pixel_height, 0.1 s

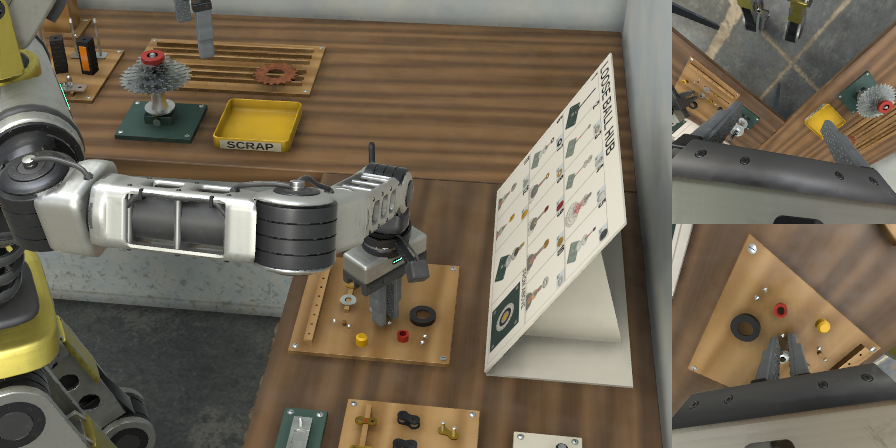R 38 1028 1175, 0 100 0, -76 0 -65, 13. L -222 722 1439, 0 100 0, -37 0 93, 110. Base. Camera 1046, -2 60 80, 100 3 0

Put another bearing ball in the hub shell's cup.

R384313014500500500500 L193030324 B500500500
